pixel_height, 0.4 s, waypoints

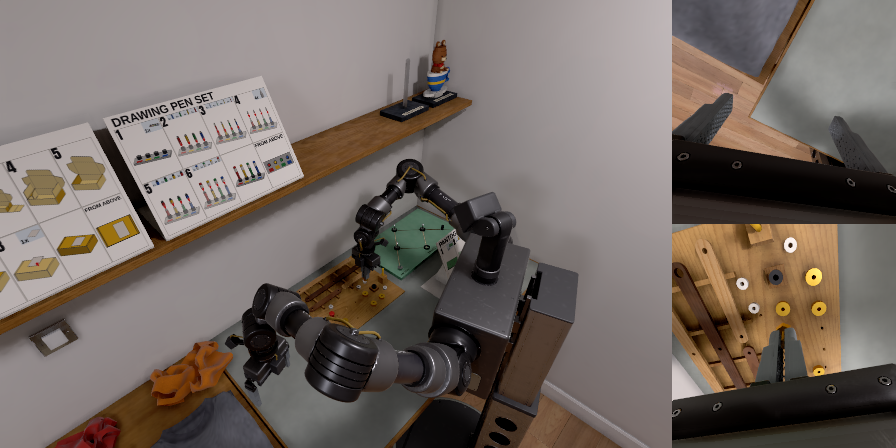R 76 1073 1104, -1 100 0, 68 0 -74, 4. L -197 891 545, 0 100 0, 49 0 87, 110. Base. Camera 1201, -2 59 80, 100 4 0

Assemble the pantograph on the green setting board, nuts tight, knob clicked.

R389253133500518499496 L271380310500500500500 B500500500
